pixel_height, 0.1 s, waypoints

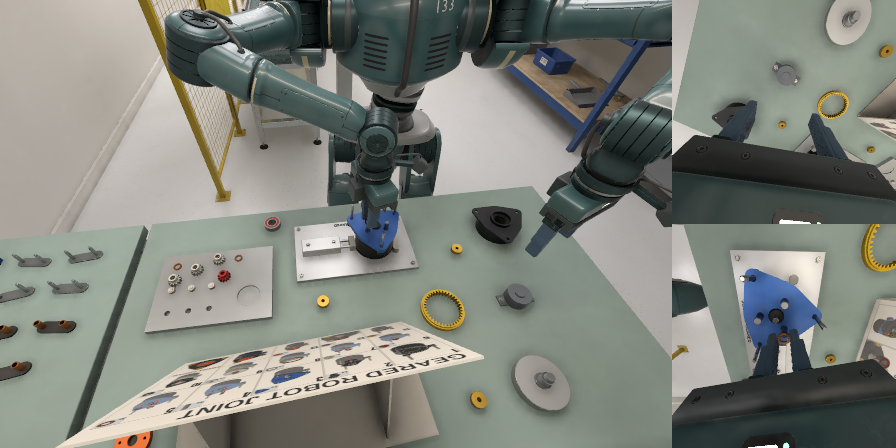R 66 488 433, 0 100 0, 37 0 -93, 17. L 365 419 322, 1 100 1, -88 1 -47, 73. Base. Camera 605, -1 76 65, 100 1 0

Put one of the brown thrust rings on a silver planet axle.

R368220109500501500494 L550238187500501500500 B499500500
